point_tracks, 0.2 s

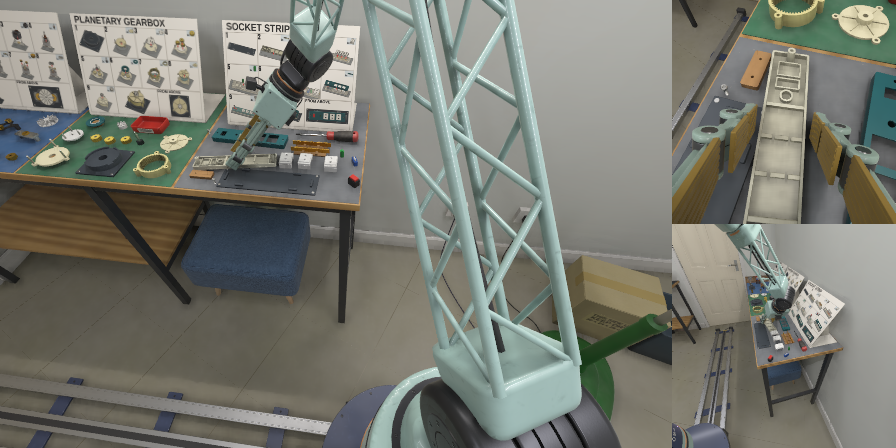R -285 -202 890, -66 57 50, -6 -70 72, 65. Base. Camera 591, 0 -64 -77
0: (258.4, 122.5, 0.830)
1: (233.5, 161.0, 0.859)
2: (238.6, 145.2, 0.920)
base: (0.000, 0.000, 0.000)

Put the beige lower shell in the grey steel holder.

0: (258.3, 122.4, 0.830)
1: (234.8, 157.0, 0.873)
2: (237.4, 148.6, 0.906)
